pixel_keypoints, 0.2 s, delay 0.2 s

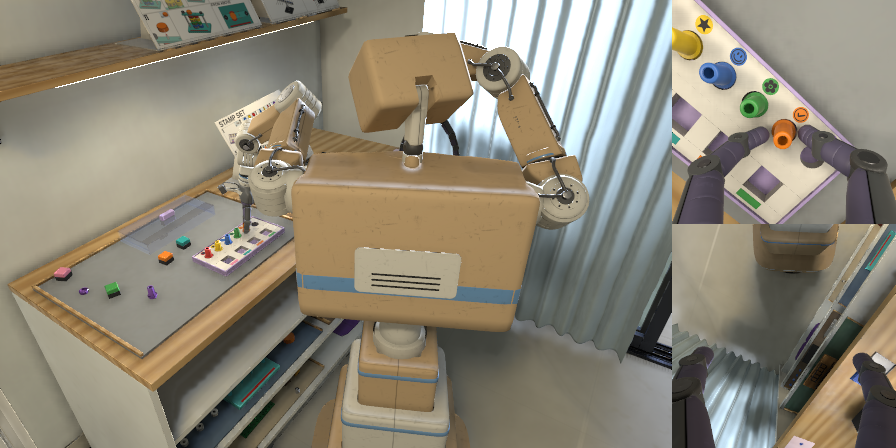R 254 -200 1275, 2 84 53, -99 -6 13, 126, tips 0 -74 146, 0 74 147. L -282 6 1455, -15 86 48, -22 -50 84, 26, tips 0 21 145, 0 -22 146. Base. Camera 1600, -2 -84 -54

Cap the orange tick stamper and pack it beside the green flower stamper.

R595326500 L410442491407488494408501488t500502501i500499500 B500500500
